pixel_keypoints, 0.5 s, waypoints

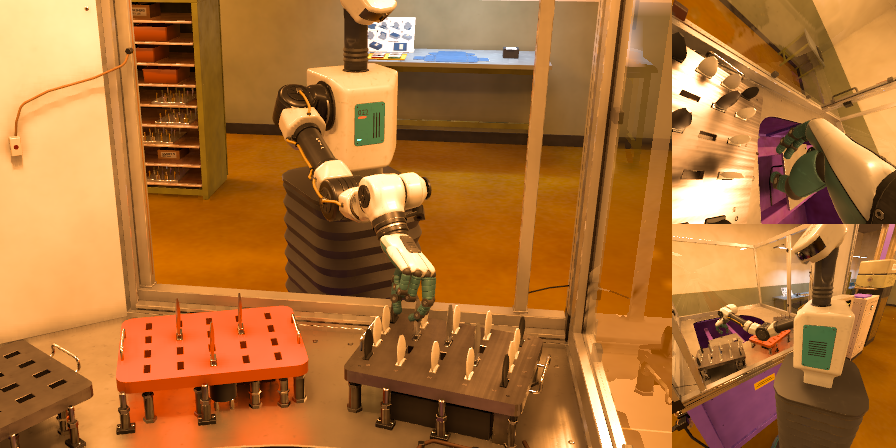R 130 158 1468, -18 97 12, 69 22 -69, 27, tips 15 26 124, 24 68 126, 6 67 125, -10 40 66, -21 39 59. Base. Camera 879, 0 -94 -35

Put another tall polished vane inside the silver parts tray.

R583532500t500500500i500500500m500500500r500500500l500500499 B500500405
